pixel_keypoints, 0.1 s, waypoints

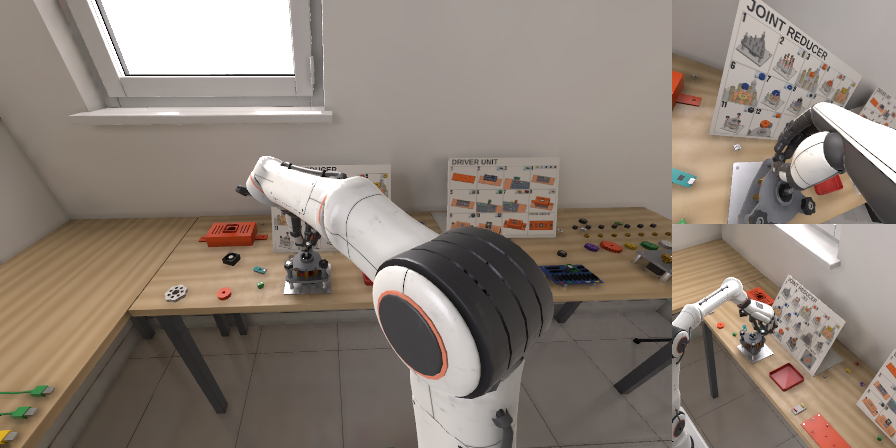R -88 56 764, -1 83 56, 47 -49 74, 15, tips 21 51 176, 33 87 178, 9 87 177, -14 57 91, -30 56 82. Base. Camera 586, 0 -83 -56

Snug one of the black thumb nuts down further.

R467475503467528513473524492t504529488i497485495m499486494r500501494l500502495 B500500500
